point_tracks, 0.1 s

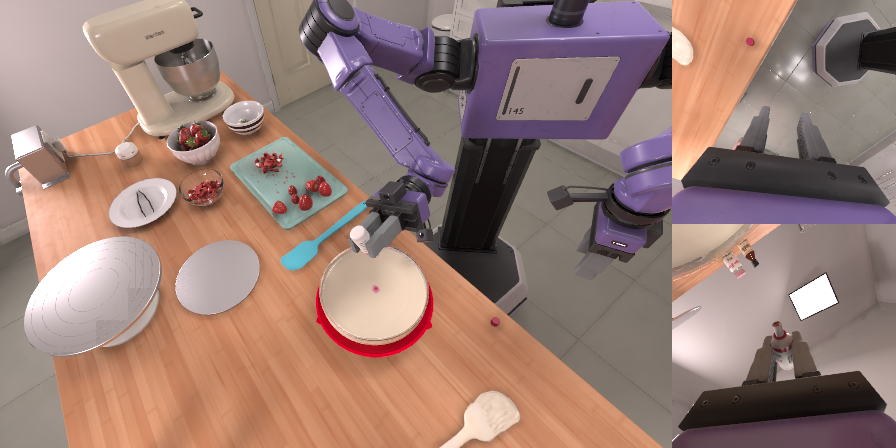R 47 32 558, -62 60 -50, 71 17 -68, 25. L 416 59 579, 10 62 78, 47 -72 51, 40. Camera 1593, -10 -62 -78
0: (403.7, 200.3, 0.618)
1: (353.8, 240.3, 0.573)
2: (375.3, 246.2, 0.543)
10: (625.4, 211.9, 0.485)
11: (587.8, 244.9, 0.594)
12: (583.9, 272.9, 0.563)

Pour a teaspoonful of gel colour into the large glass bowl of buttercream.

0: (405.3, 201.4, 0.618)
1: (356.6, 240.2, 0.569)
2: (375.5, 246.2, 0.544)
10: (625.5, 211.8, 0.485)
11: (587.9, 244.8, 0.594)
12: (584.0, 272.9, 0.563)
